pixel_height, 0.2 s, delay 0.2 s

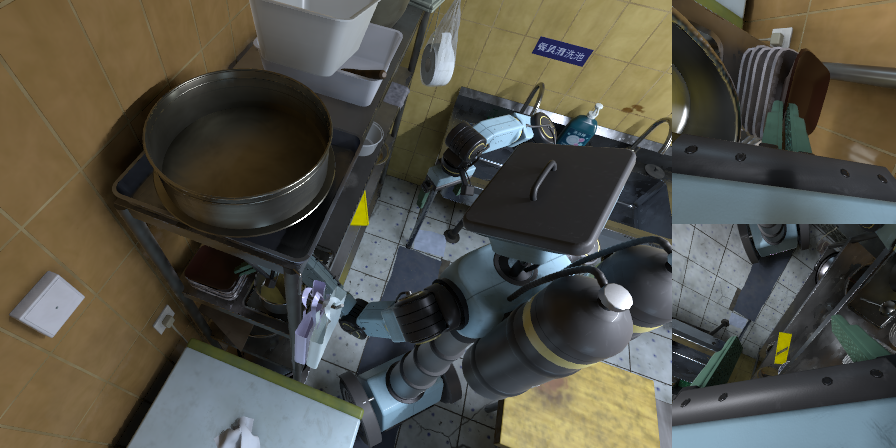R 345 828 649, 0 100 0, -91 0 -42, 110. L -221 1111 541, -79 62 -5, -61 -76 22, 6. Camera 1222, 6 83 55, 100 -7 0

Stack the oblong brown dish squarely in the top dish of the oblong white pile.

R438196393 L239270112500500501515
